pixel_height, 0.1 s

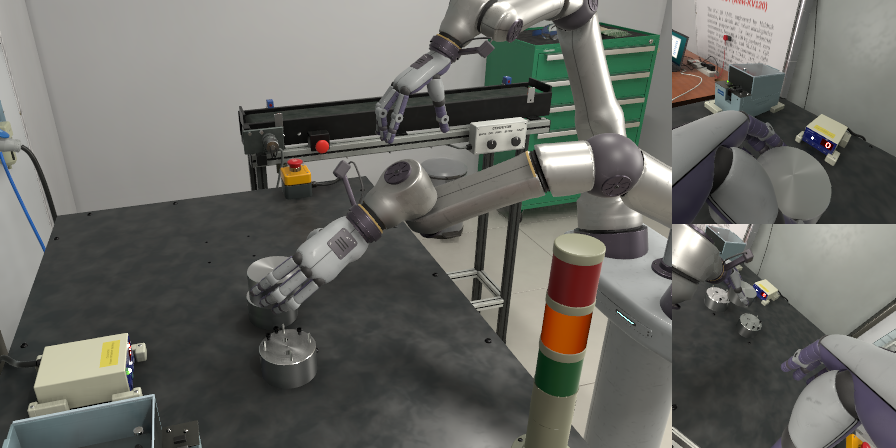R 147 374 1151, 0 100 0, -94 0 -34, 106, tips 16 -12 136, 28 115 137, 5 116 138, -18 116 134. L -108 507 826, -69 66 30, 39 -1 92, 81, tips 16 -4 137, 27 -102 138, 5 -102 138, -16 -97 134. Camera 633, -1 45 89, 100 3 0

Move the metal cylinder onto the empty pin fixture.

R415129259500500500500 L273260129500500500485t505465496i499519501m500512499r500504500
